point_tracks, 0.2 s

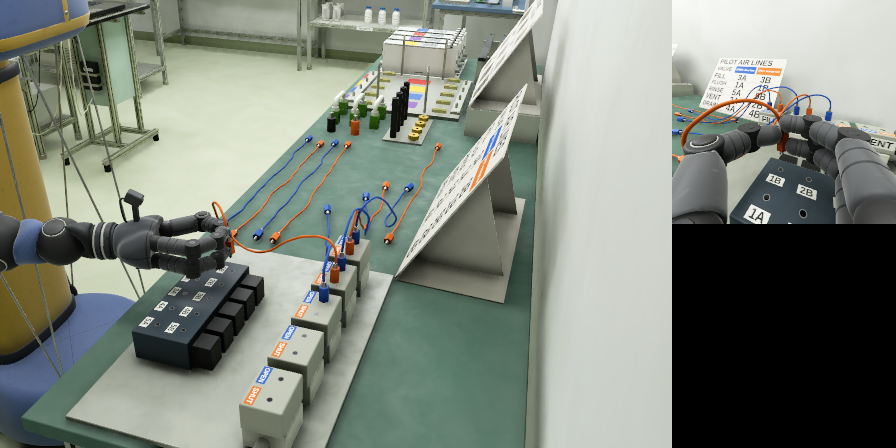R -172 25 970, 100 -1 5, 4 48 -88, 0, tips 0 -15 160, 15 4 161, -15 13 161. Camera 622, 2 -87 -49
0: (151.9, 239.5, 0.965)
1: (228.3, 235.7, 0.979)
2: (226.9, 242.0, 0.962)
3: (0.000, -0.015, 0.160)
4: (0.015, 0.004, 0.161)
5: (-0.015, 0.013, 0.161)

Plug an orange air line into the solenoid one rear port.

0: (152.0, 240.0, 0.966)
1: (228.4, 236.4, 0.980)
2: (227.0, 242.6, 0.963)
3: (0.000, 0.004, 0.147)
4: (0.015, -0.011, 0.151)
5: (-0.015, -0.004, 0.151)
